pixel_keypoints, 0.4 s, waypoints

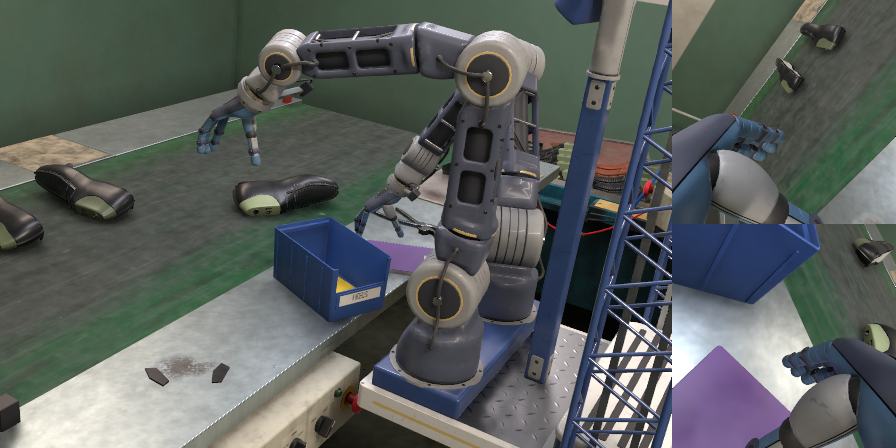R 104 23 1965, 7 93 36, -98 0 20, 81, tips 12 -10 103, 18 88 105, 3 89 105, -11 90 102. L -179 -123 1424, -9 92 39, 84 28 -46, 81, tips 13 10 103, 18 -89 104, 3 -89 105, -11 -90 102. Camera 854, 9 -92 -39

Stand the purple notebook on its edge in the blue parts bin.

R567447498572521503544512497t500519501i500484500m500483500r500481500 L399292500420404500374383500
